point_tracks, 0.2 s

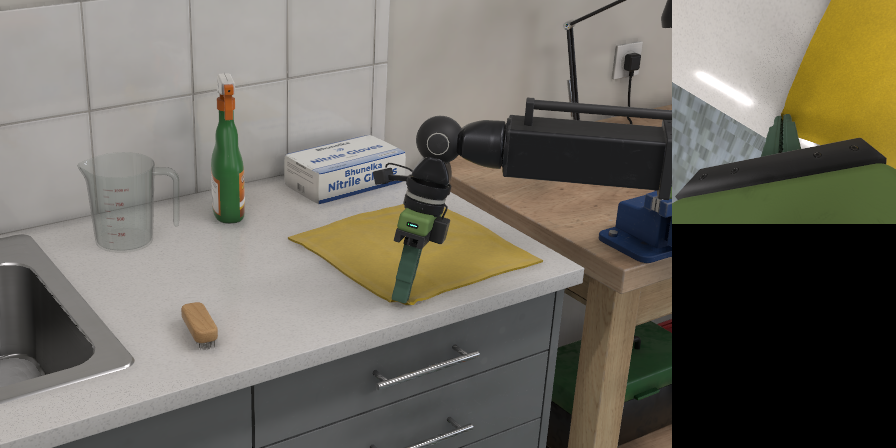R 105 110 1787, -21 93 29, 29 -23 93, 3. Camera 1777, 2 -91 -42
0: (418.3, 221.8, 1.752)
1: (398.9, 293.9, 1.777)
2: (402.3, 289.9, 1.798)

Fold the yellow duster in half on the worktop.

0: (433.3, 210.4, 1.767)
1: (401.7, 279.7, 1.775)
2: (406.8, 279.3, 1.796)
